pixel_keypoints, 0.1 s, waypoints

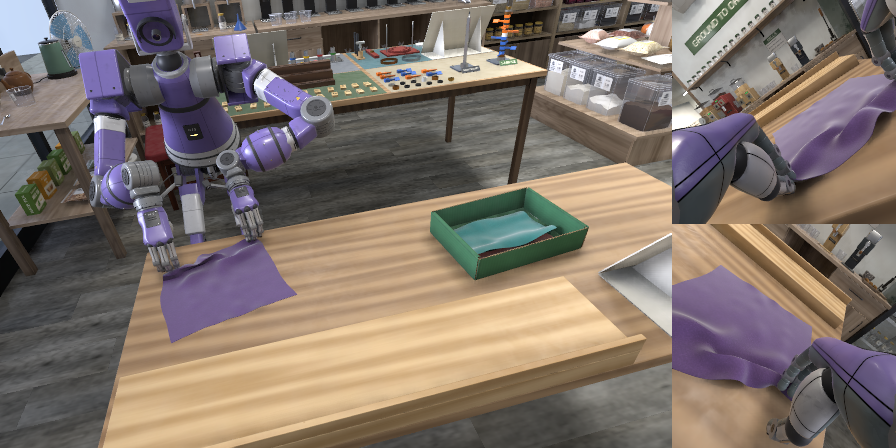R -413 89 1036, 6 81 59, 36 53 -77, 36, tips 15 21 124, 21 72 125, 4 72 125, -12 73 121. L -234 34 1107, 23 95 20, -34 -12 93, 0, tips 14 -40 125, 20 -50 125, 4 -47 126, -13 -47 122. Base. Camera 658, -7 -82 -57

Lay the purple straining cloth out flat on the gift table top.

R322500488337545493338569487t500500500i500500500m500500500r500500500 L401454500t503480492i499513495m501505497r500500500 B501500500
